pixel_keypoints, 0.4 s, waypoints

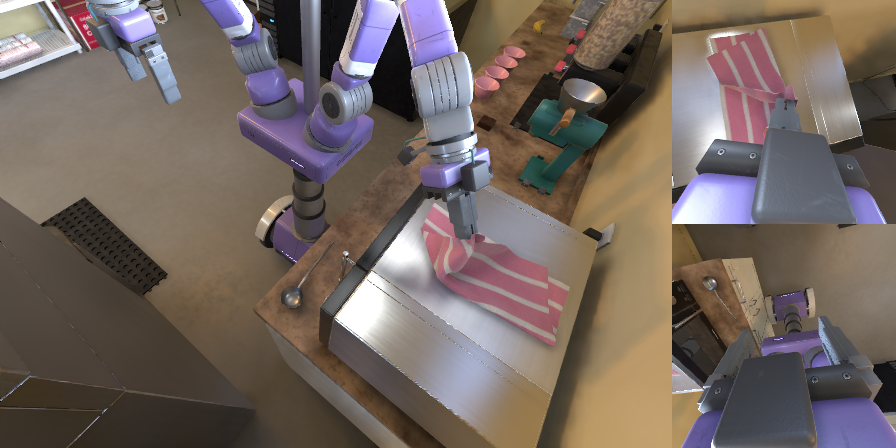R -336 -259 553, -6 54 84, -79 -54 29, 94. L 210 11 487, 30 89 34, -86 41 -31, 2. Camera 825, 6 -54 -84

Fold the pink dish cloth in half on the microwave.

R282178500 L612411429630521448639504458
